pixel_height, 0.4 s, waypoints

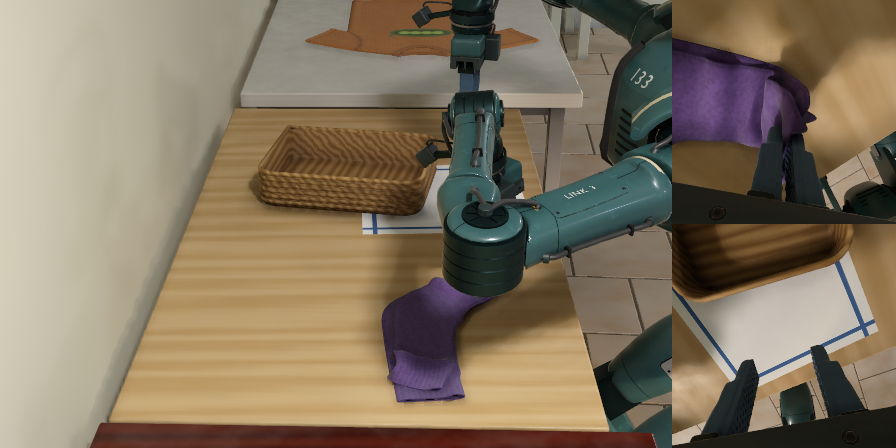R 204 596 1657, 0 100 0, 27 0 96, 46. L 201 698 1346, 14 98 11, 75 -18 63, 5. Base. Camera 758, -1 44 90, 100 2 0

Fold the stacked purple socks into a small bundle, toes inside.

R468102161 L476245069510494489495 B500500500
